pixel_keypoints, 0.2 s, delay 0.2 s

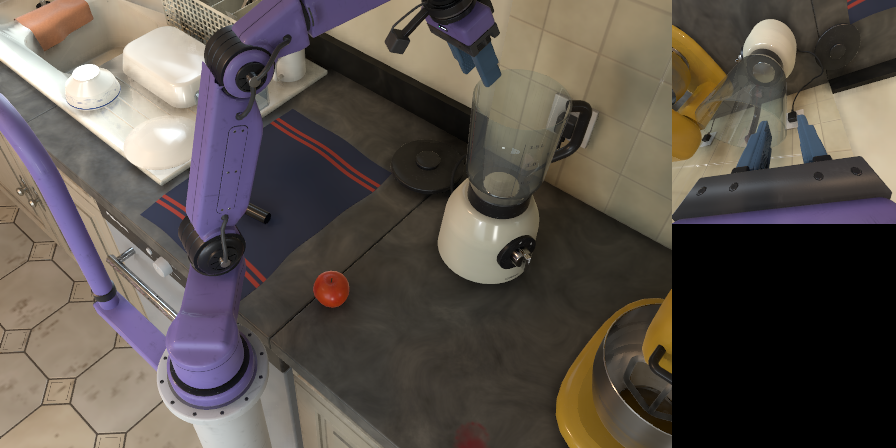R 210 -228 975, 45 49 75, -51 -54 66, 38. Camera 971, -2 -65 -76

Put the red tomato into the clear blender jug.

R563208450610315449578284461
